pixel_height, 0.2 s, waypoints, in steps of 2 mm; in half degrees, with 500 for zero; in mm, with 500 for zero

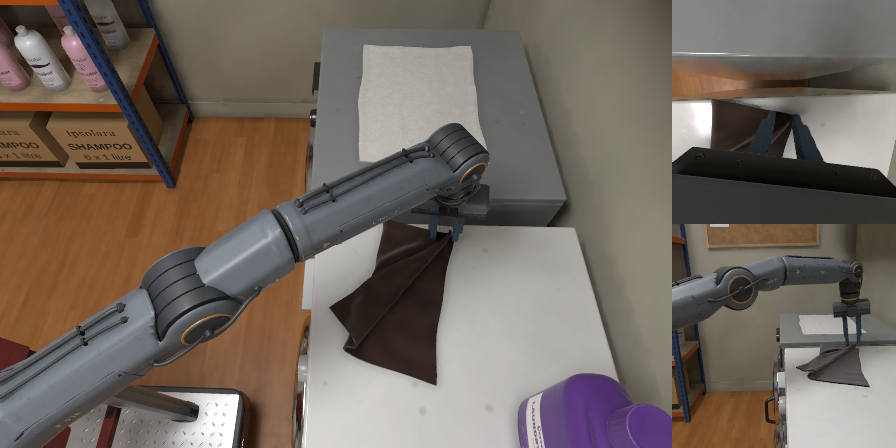R 210 781 447, 15 99 8, 97 -13 -20, 32. Camera 1659, -1 86 52, 100 2 0

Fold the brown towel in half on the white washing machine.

R444232439500500500500
